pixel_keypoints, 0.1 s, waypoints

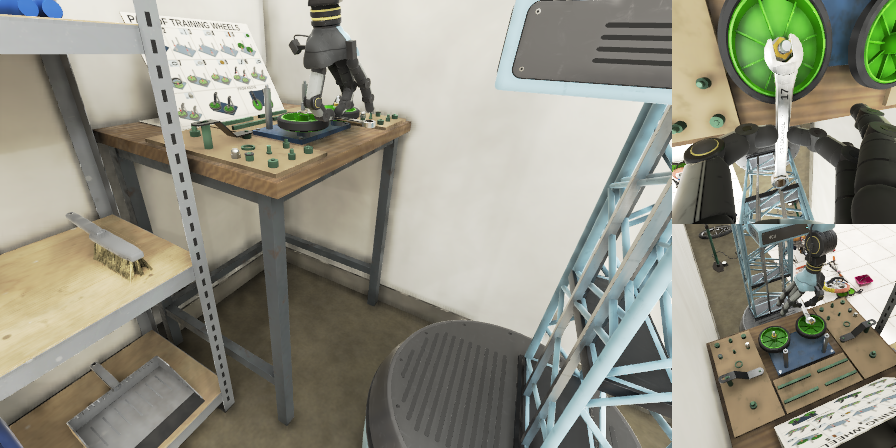R -2 -246 729, 9 78 61, 63 -52 58, 9, tips 0 -19 158, 30 95 176, 0 14 161, -30 95 176. Base. Camera 1012, 3 -87 -49

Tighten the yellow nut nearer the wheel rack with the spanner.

R485249485489340488496336478t500508496i500500500m500487492r500501500 B501500500
